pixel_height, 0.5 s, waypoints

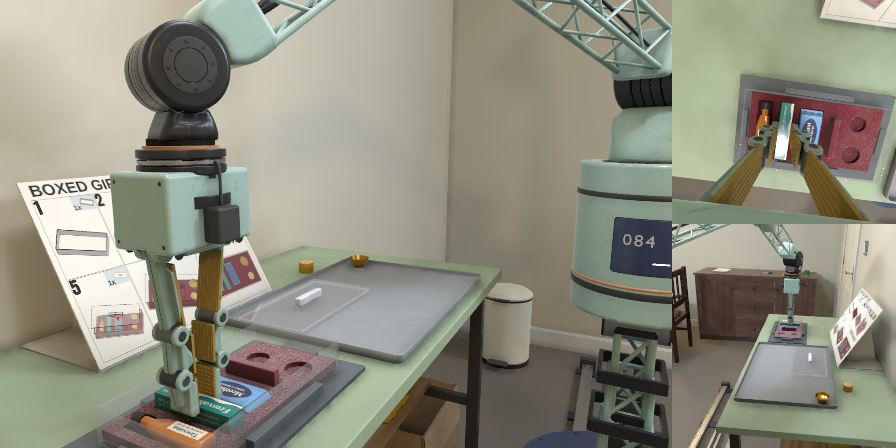R -158 272 518, 0 100 0, 48 0 88, 22. Base. Camera 328, 0 17 99, 100 1 0

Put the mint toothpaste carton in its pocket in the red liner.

R195389051500500500490 B500500500
